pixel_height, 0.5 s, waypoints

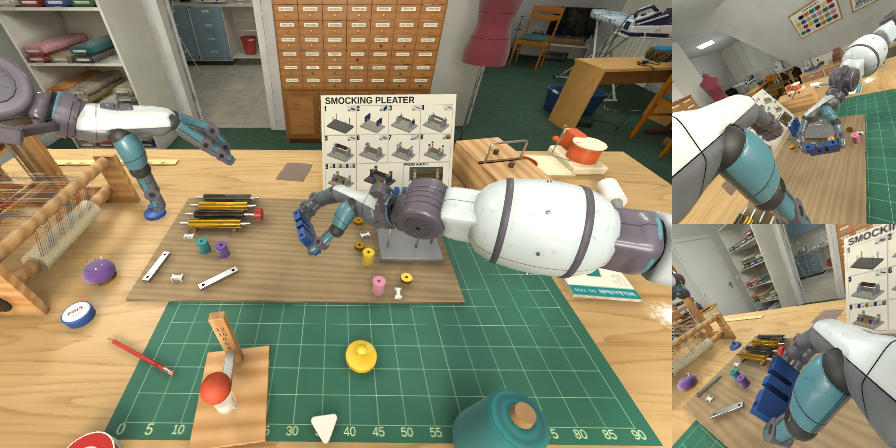R -57 445 488, -78 61 -16, -23 -3 97, 86, tips 20 5 153, 33 111 155, 9 111 155. L -256 295 457, 37 93 5, -77 34 -54, 119, tips 21 14 152, 30 -130 154, 6 -130 154. Base. Head 0 41. Camera 583, 0 66 75, 100 0 0

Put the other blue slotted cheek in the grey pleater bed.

R309228139500500500485t502528499i499484500m500486499 L225173293510519503500 B500500500 E500501
